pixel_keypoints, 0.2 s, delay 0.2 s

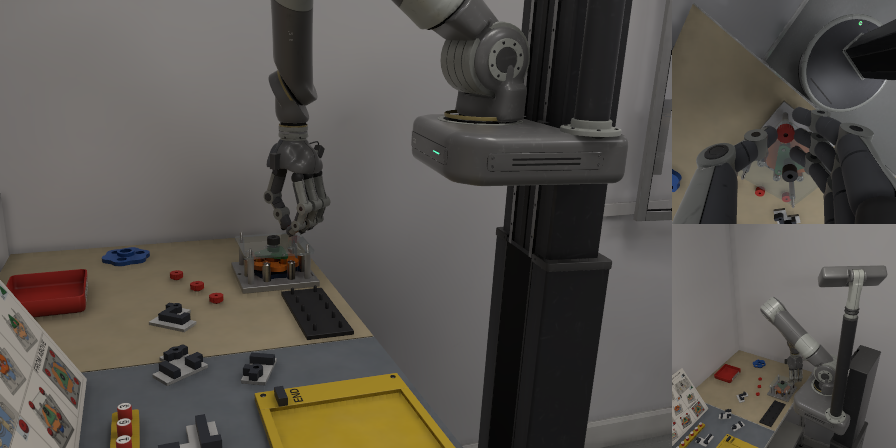R -90 -5 1347, -2 96 28, 81 18 -57, 21, tips 0 -21 175, 30 19 177, 0 23 178, -30 20 177. Base. Camera 467, 2 -96 -28

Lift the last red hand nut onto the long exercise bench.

R457410499451495488462493510t500509497i500496499m500491498r500496499 B500500500
